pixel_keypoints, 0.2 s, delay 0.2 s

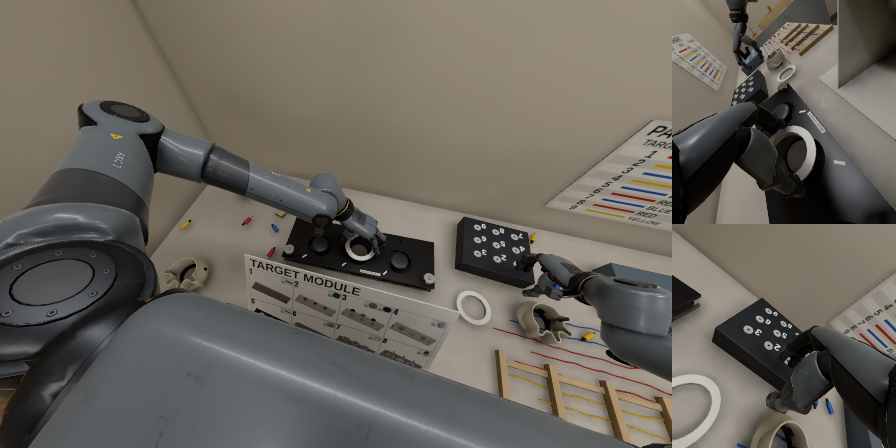R 500 146 590, -1 54 84, 27 -81 52, 52, tips 17 12 124, 27 81 124, 6 81 125, -13 40 67. L 73 61 672, 2 54 84, -97 -18 14, 88, tips 17 4 124, 28 -100 125, 6 -101 125, -13 -42 56. Base. Head 17 57. Camera 682, 0 -54 -84

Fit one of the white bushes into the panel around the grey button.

R727554501690599504685565497t500500500i500500500m500500500r500500500 L524506518506533513536542516t500487501i500502500m500504501r500499500 B500500500
